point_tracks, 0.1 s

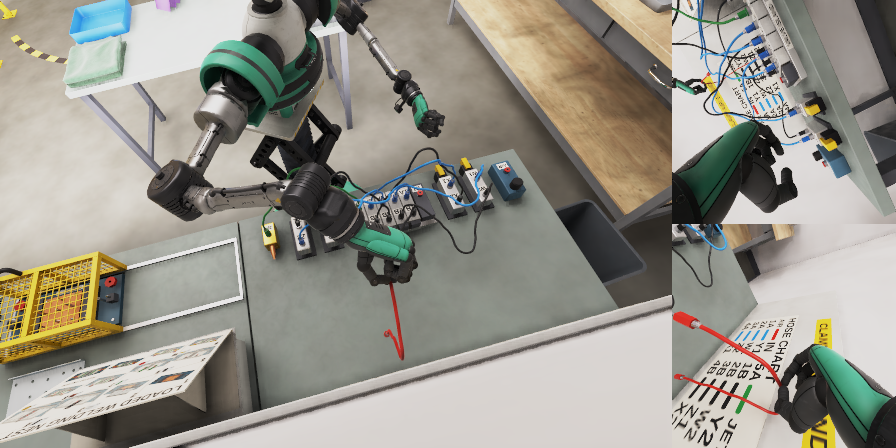R 94 102 540, 17 89 42, 98 -19 -1, 0, tips 17 38 108, 19 53 109, 7 46 62, -10 43 56, -22 42 51. L 368 -327 1099, 91 41 -3, 38 -84 39, 10, tips 18 -29 107, 17 -65 108, 6 -44 74, -10 -40 66, -21 -39 59. Base. Camera 992, -9 -45 -89
0: (383.3, 219.9, 0.489)
1: (385.3, 284.9, 0.540)
2: (397.0, 282.7, 0.540)
3: (0.017, 0.038, 0.108)
4: (0.019, 0.053, 0.109)
5: (0.007, 0.046, 0.062)
6: (-0.010, 0.043, 0.056)
7: (-0.022, 0.042, 0.051)
10: (410.4, 113.7, 1.102)
11: (443.8, 124.4, 1.104)
12: (441.6, 130.7, 1.093)
13: (0.018, -0.029, 0.107)
14: (0.017, -0.065, 0.108)
15: (0.006, -0.044, 0.074)
16: (-0.010, -0.040, 0.066)
17: (-0.021, -0.039, 0.059)
base: (0.000, 0.000, 0.000)

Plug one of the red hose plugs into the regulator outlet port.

0: (383.1, 219.6, 0.489)
1: (385.2, 284.6, 0.540)
2: (396.9, 282.4, 0.539)
3: (0.018, 0.047, 0.102)
4: (0.021, 0.044, 0.104)
6: (-0.011, 0.043, 0.056)
7: (-0.021, 0.042, 0.050)
10: (410.5, 113.6, 1.102)
11: (443.8, 124.4, 1.104)
12: (441.6, 130.6, 1.093)
14: (0.018, -0.065, 0.108)
15: (0.006, -0.044, 0.073)
